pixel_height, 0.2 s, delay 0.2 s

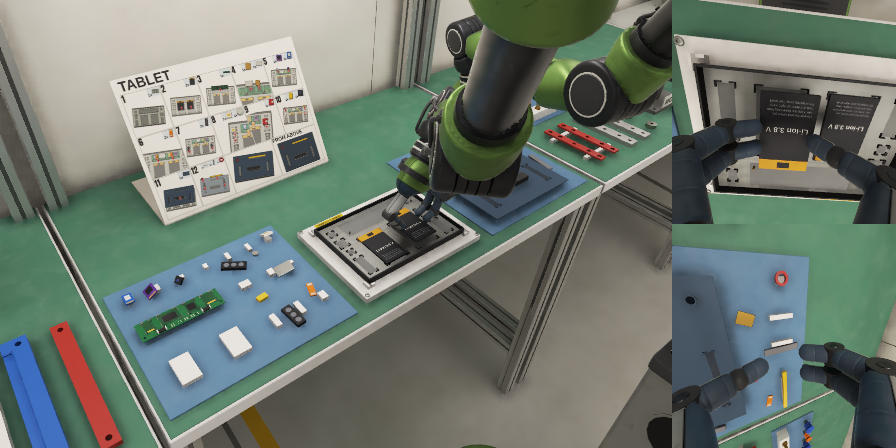R 278 629 1109, -18 92 35, -61 -39 69, 29, tips 0 -24 129, 12 23 130, -12 23 130. L 163 685 831, 0 100 -1, -80 -1 -60, 42, tips 0 30 129, 12 -29 131, -12 -29 131. Base. Camera 722, 1 64 77, 100 -2 0

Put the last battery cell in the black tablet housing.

R450129093500500500501t500500500i500500500m500500500 L413226025500500499485t500496499i500503499m500503499 B500500500
